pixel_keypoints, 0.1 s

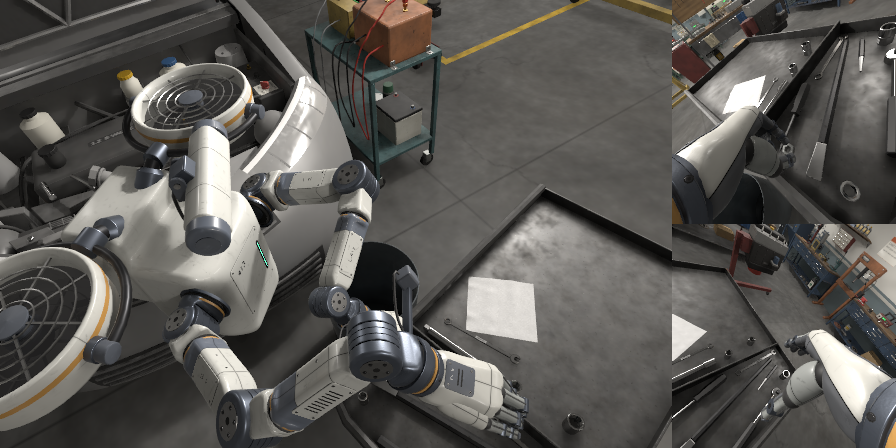R 190 241 589, 24 57 79, 94 7 -33, 96, tips 15 -12 123, 21 106 124, 4 106 125, -13 107 122, -28 104 102. L 122 286 871, 16 79 60, -98 20 0, 6, tips 15 -31 124, 16 -60 126, 7 -44 67, -10 -40 59, -21 -41 53. Camera 1744, -12 -64 -76

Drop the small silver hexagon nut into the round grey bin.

R634714500 L552638476552696478561694478t501494499i501506499m500500499r500498499l500500499
